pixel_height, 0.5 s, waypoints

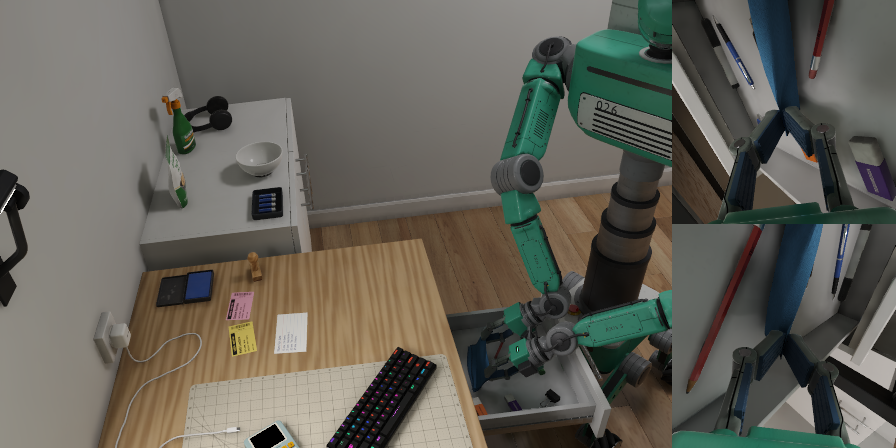R 302 1298 1148, -76 65 8, -65 -76 7, 3. L 287 1297 1021, -76 65 7, 64 76 -7, 3. Base. Camera 1351, -5 60 80, 100 9 0

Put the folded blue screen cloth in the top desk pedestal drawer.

R504341035497500471501 L510378035498501471500 B500500500
